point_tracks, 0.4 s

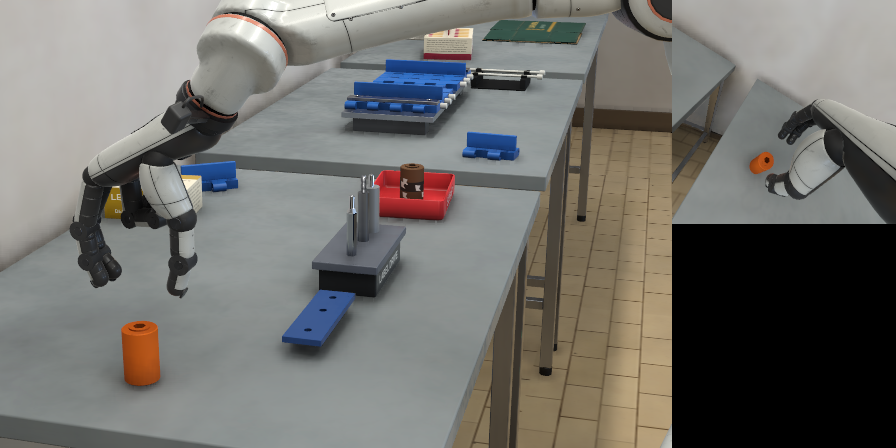R -214 53 1222, 1 95 31, -90 -13 41, 72, tips 22 20 177, 34 113 179, 9 113 178, -14 57 94, -30 55 85. Base. Camera 1404, 0 -95 -31
0: (132.1, 165.3, 1.185)
1: (174.5, 277.6, 1.204)
2: (104.7, 265.1, 1.241)
3: (0.022, 0.020, 0.177)
4: (0.034, 0.113, 0.179)
5: (0.009, 0.113, 0.178)
6: (-0.014, 0.057, 0.094)
7: (-0.030, 0.055, 0.085)
base: (0.000, 0.000, 0.000)

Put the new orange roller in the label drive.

0: (123.4, 180.5, 1.176)
1: (165.2, 293.8, 1.194)
2: (94.2, 280.8, 1.230)
4: (0.034, 0.112, 0.179)
